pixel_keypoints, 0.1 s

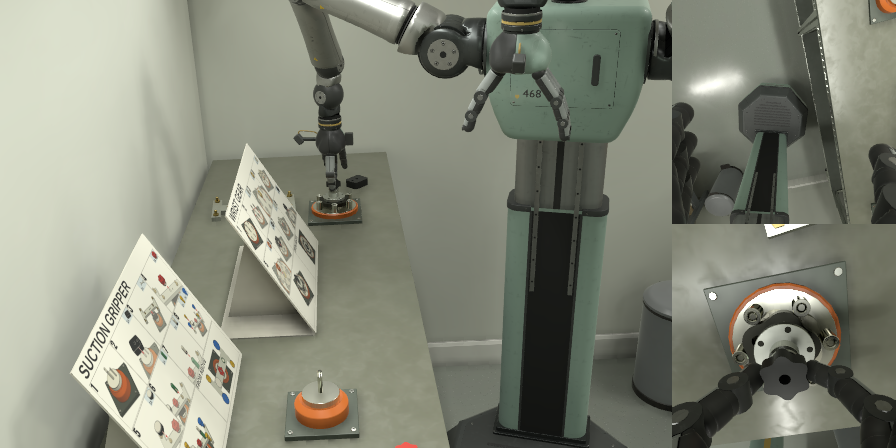R -8 -111 2042, 5 91 41, 10 -41 91, 27, tips 0 -23 145, 23 99 132, 0 22 146, -23 99 132. L 285 -157 1231, 5 91 41, -95 -8 30, 126, tips 0 76 145, 23 -74 147, 0 -74 147, -23 -74 147. Base. Camera 826, -5 -91 -41

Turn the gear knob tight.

R494370500495438504498432496t500515494i500494505m500476490r500494504 L682236500 B500500500
